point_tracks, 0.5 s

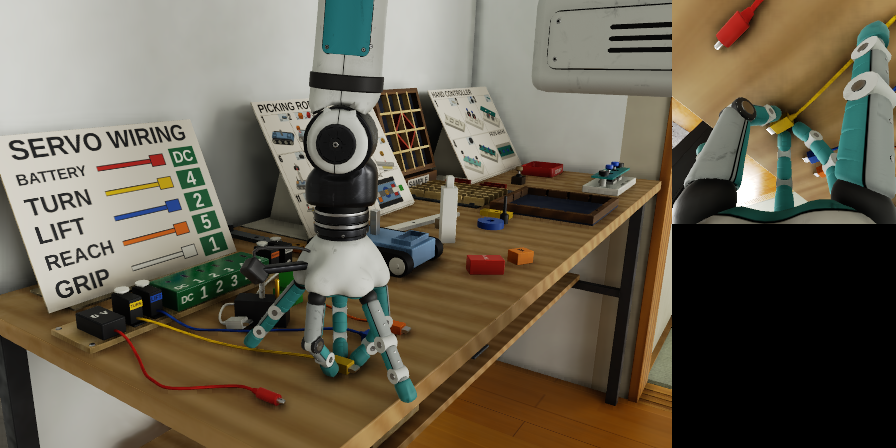R 6 154 698, 0 97 26, 57 -21 80, 23, tips 0 -19 145, 105 -34 136, 11 16 145, -11 16 145, -104 -34 137. Base. Camera 342, 0 -97 -26
0: (340.3, 257.9, 0.667)
1: (329.3, 364.2, 0.681)
2: (350.0, 349.8, 0.715)
3: (0.000, -0.019, 0.145)
4: (0.105, -0.034, 0.136)
5: (0.011, 0.016, 0.145)
6: (-0.011, 0.016, 0.145)
7: (-0.104, -0.034, 0.137)
base: (0.000, 0.000, 0.000)

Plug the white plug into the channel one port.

0: (340.4, 258.8, 0.667)
1: (328.3, 366.0, 0.679)
2: (351.3, 349.9, 0.717)
3: (0.000, -0.018, 0.143)
4: (0.112, -0.036, 0.131)
5: (0.011, 0.015, 0.144)
6: (-0.011, 0.015, 0.144)
7: (-0.112, -0.036, 0.130)
